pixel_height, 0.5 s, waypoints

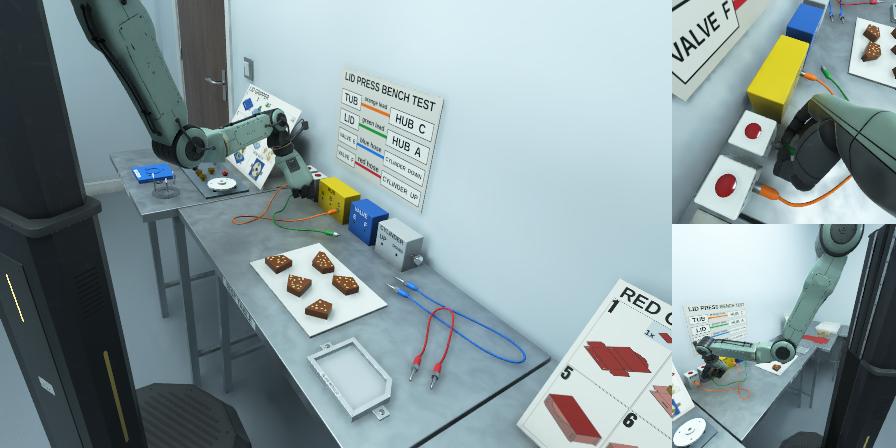R -54 608 1290, 12 85 51, 51 39 -77, 0, tips 21 41 129, 24 67 132, 8 54 76, -14 51 67. Base. Camera 641, 4 49 87, 100 -8 0

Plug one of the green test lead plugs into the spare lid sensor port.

R305191034500500500499t504528483i507474480m500500502r500500502 B500500500
